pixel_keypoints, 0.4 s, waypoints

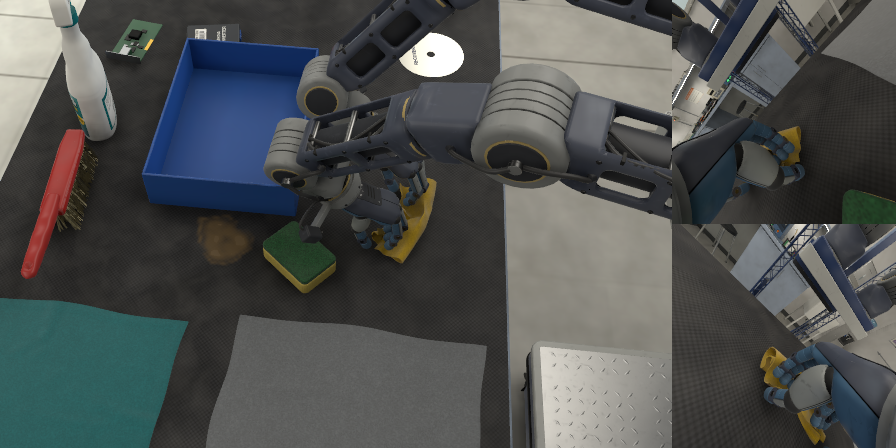R 104 -57 1209, 10 62 78, 92 24 -31, 15, tips 13 26 105, 18 53 106, 4 53 105, -11 54 102. L 62 26 1147, 4 60 80, -100 6 0, 18, tips 12 -24 105, 18 -54 105, 4 -55 105, -11 -55 102. Camera 953, 1 -59 -80

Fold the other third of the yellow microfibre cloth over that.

R563363501554441501577449500t500500500i500500499m500500500r500500500 L541451502529528502551526502t500500500i500500500m500500500r500500500
